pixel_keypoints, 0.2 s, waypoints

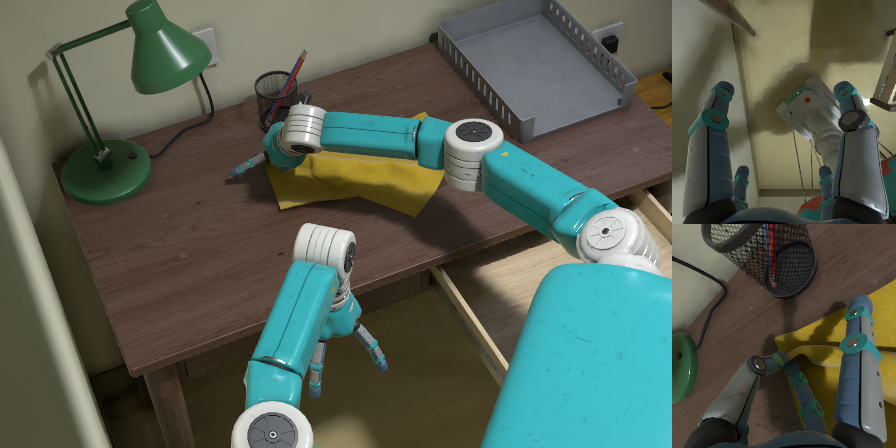R -114 -129 2085, -30 14 94, 44 90 1, 0, tips 0 -5 124, 85 0 117, 0 8 125, -84 0 118. L -3 185 1620, 6 69 72, 37 -68 63, 126, tips 0 73 123, 73 0 123, 0 -73 123, -73 0 123. Camera 2197, -6 -69 -72

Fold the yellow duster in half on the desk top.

R455377502435388502440406502t500508495i501500499m500487492r497500498 L492609500
